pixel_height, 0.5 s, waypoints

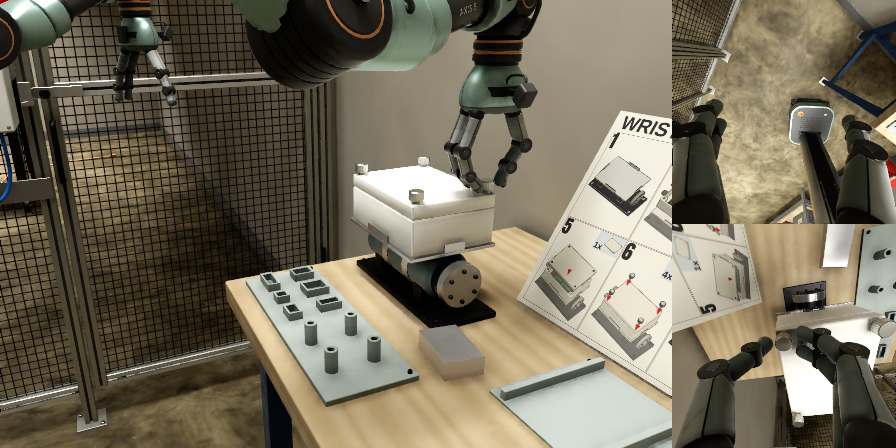R 201 204 734, 0 100 0, -95 0 -30, 25, tips 0 -21 145, 12 20 146, -12 21 146. L -381 141 1144, 0 100 0, 82 0 -57, 126, tips 0 75 145, 12 -74 147, -12 -74 147. Base. Camera 384, 0 34 94, 100 1 0

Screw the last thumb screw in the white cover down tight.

R486176179500469500501t500499500i500500500m500500500 L145095242500500500500 B500500500
